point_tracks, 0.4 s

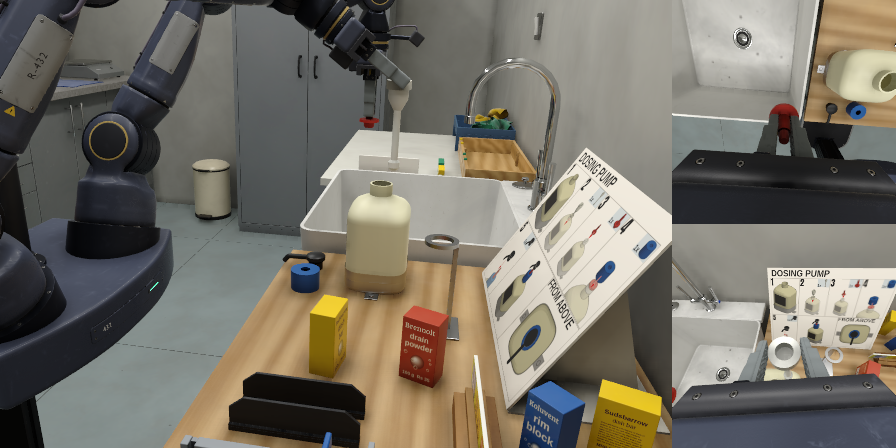R 104 -236 894, 78 60 20, -1 33 -94, 40. L 70 -237 1143, -3 94 34, -18 33 -93, 14. Base. Camera 454, 3 -94 -34
0: (341.6, 28.2, 0.870)
1: (397.0, 76.1, 0.923)
2: (400.6, 79.3, 0.866)
10: (371.5, 48.4, 1.102)
11: (367.6, 110.1, 1.128)
12: (369.5, 107.8, 1.159)
base: (0.000, 0.000, 0.000)

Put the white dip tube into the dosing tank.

0: (330.6, 29.8, 0.902)
1: (385.2, 76.5, 0.940)
2: (386.7, 77.6, 0.921)
10: (371.5, 48.3, 1.102)
11: (367.9, 109.5, 1.134)
12: (369.1, 108.2, 1.153)
